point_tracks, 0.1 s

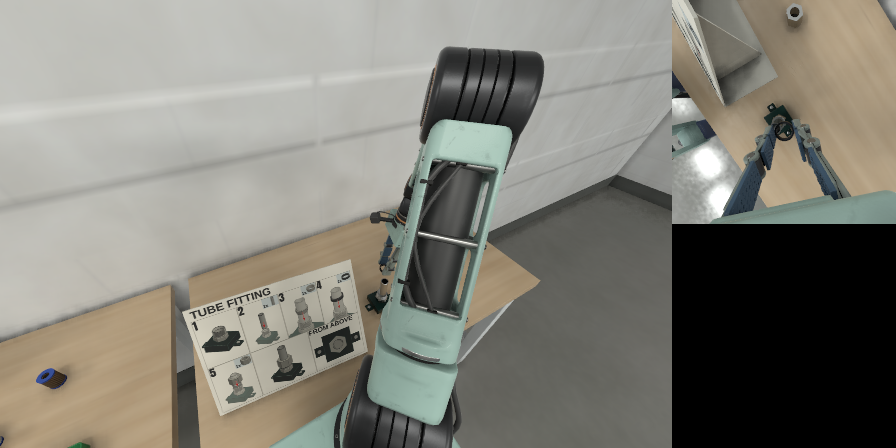R 155 126 775, -18 75 63, -14 -66 74, 31. Base. Camera 789, 0 -75 -66
0: (397.7, 235.5, 0.699)
1: (387.2, 269.9, 0.756)
2: (382.4, 257.1, 0.794)
base: (0.000, 0.000, 0.000)

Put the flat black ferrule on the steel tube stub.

0: (398.7, 243.2, 0.699)
1: (387.9, 276.5, 0.757)
2: (383.6, 264.9, 0.791)
